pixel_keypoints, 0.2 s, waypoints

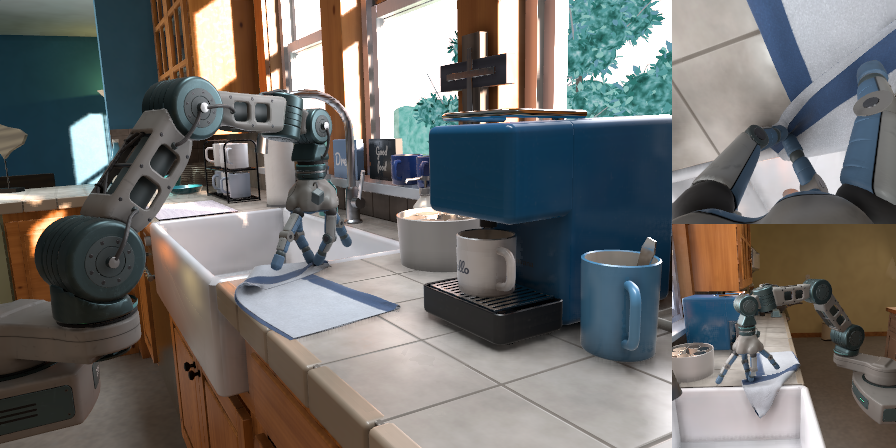R -43 65 1134, 4 98 18, -81 -7 59, 0, tips 0 -6 160, 116 0 144, 0 11 160, -114 0 146. Camera 285, -5 -98 -17

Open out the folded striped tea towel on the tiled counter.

R473444498t500509495i497500503m500488494r506500504
